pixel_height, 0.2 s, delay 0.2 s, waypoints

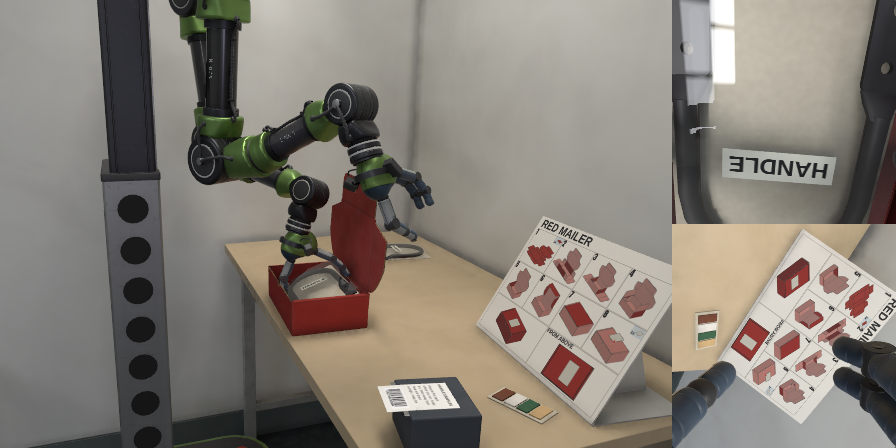R 153 233 1022, 66 70 25, 33 -58 74, 65, tips 0 -42 145, 12 40 147, -12 41 147. L -43 488 1341, 35 94 2, -89 34 -29, 126, tips 0 82 140, 12 -85 140, -12 -86 139. Base. Camera 553, 0 24 97, 100 -2 0

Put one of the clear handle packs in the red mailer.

R415216321500499500499t500500500i500500500m500501501 L314291052500500498500t500465509i500531510m500528510 B500500500
